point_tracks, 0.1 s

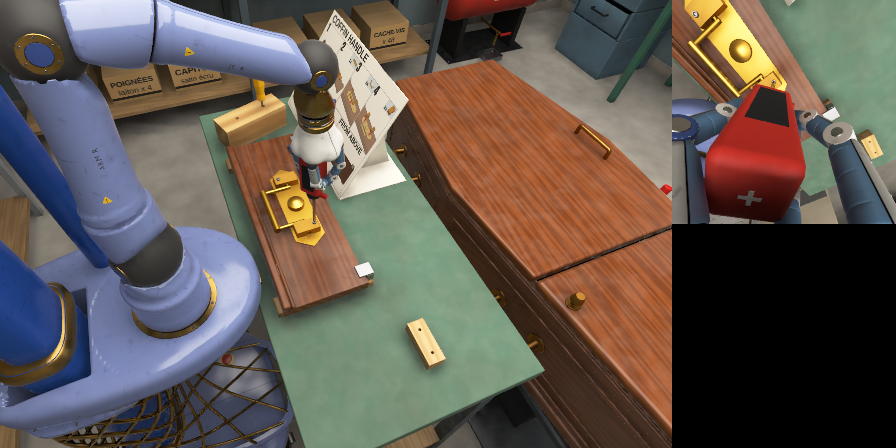R -32 -80 814, 0 58 81, 73 55 -40, 29, tips 0 -47 146, 13 3 148, 5 6 142. Base. Camera 809, 2 -61 -79
0: (316.0, 134.7, 0.716)
1: (309.6, 175.0, 0.823)
2: (327.7, 188.0, 0.804)
3: (0.000, -0.047, 0.146)
4: (0.013, 0.003, 0.148)
5: (0.005, 0.006, 0.142)
base: (0.000, 0.000, 0.000)

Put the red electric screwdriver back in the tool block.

0: (316.7, 133.4, 0.714)
1: (308.5, 173.6, 0.822)
2: (329.8, 187.1, 0.802)
3: (0.000, -0.015, 0.137)
4: (-0.026, -0.015, 0.115)
5: (0.026, -0.015, 0.118)
